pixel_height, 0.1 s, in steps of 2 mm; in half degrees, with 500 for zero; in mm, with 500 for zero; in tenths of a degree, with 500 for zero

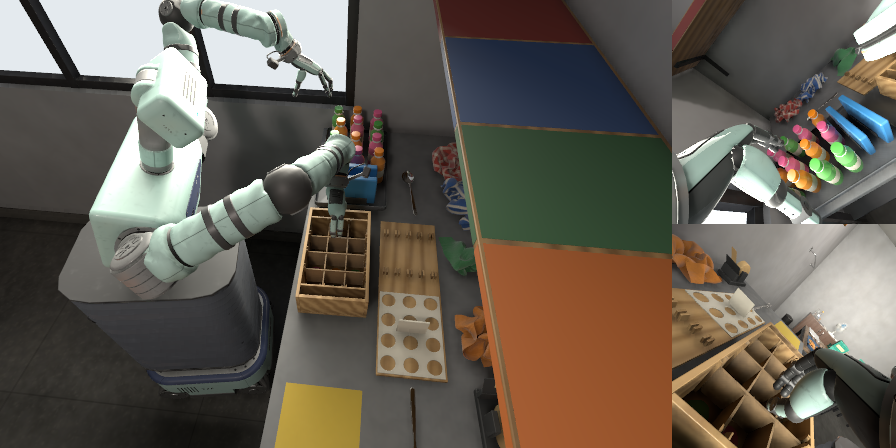R 12 764 601, 0 98 -18, -10 -18 -98, 11, tips 13 27 105, 18 51 105, 3 51 105. L -64 593 973, 0 100 0, -100 0 -6, 81, tips 13 10 103, 18 -89 104, 3 -90 105. Base. Camera 1645, 1 77 63, 100 -1 0

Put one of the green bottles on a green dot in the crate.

R337229452500500500499t500500500i500500499m500500500 L311092526500500500500 B500500500
